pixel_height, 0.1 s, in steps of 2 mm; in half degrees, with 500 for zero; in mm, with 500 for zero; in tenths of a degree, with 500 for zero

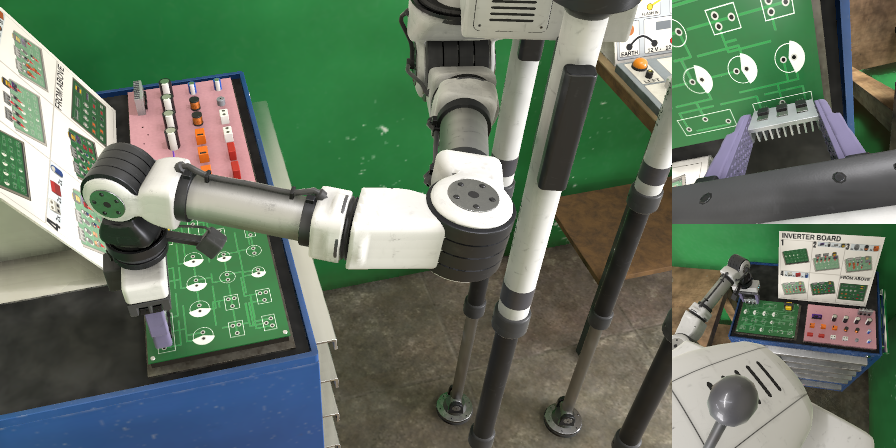R -235 722 579, 0 100 0, 23 0 -97, 59. Base. Camera 1732, -1 70 72, 100 2 0

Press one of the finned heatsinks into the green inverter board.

R159317504500500500490 B500500500
